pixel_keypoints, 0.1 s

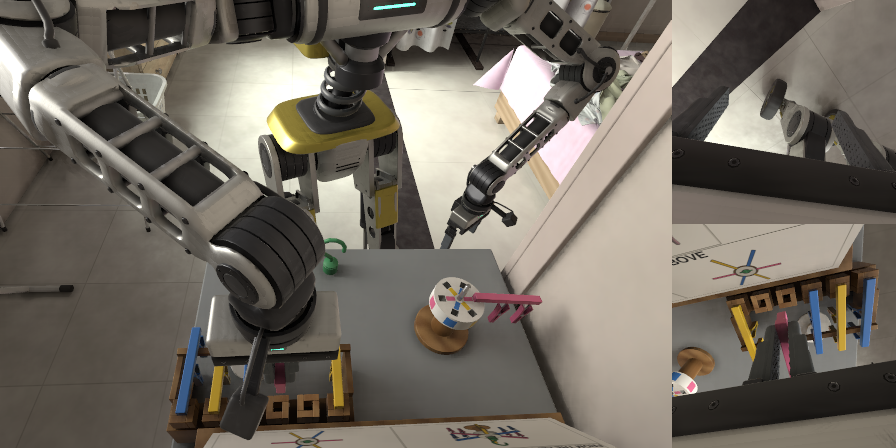R -61 158 427, -7 67 74, -99 2 -11, 11. L 319 38 1023, -7 66 74, -76 45 -48, 110. Base. Camera 1405, 7 -66 -74

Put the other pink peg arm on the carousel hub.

R461610489470694492451699492 L636472500 B500500500
